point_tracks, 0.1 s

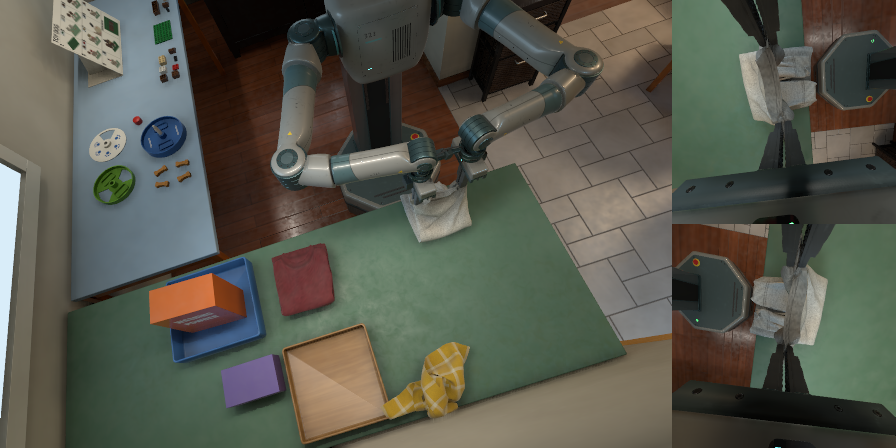R 256 -78 1168, 16 37 91, 30 86 -40, 5. L 394 -132 1163, 16 37 91, -30 -86 41, 5. Base. Camera 1244, -16 -37 -91
0: (417.9, 180.1, 1.058)
1: (414.5, 195.1, 1.173)
2: (417.6, 201.6, 1.163)
10: (466.7, 161.0, 1.053)
11: (458.8, 177.9, 1.168)
12: (462.2, 184.4, 1.158)
base: (0.000, 0.000, 0.000)

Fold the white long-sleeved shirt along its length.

0: (417.1, 179.6, 1.061)
1: (414.5, 195.7, 1.174)
2: (417.0, 201.0, 1.166)
10: (465.9, 160.3, 1.056)
11: (458.8, 178.4, 1.169)
12: (461.5, 183.6, 1.160)
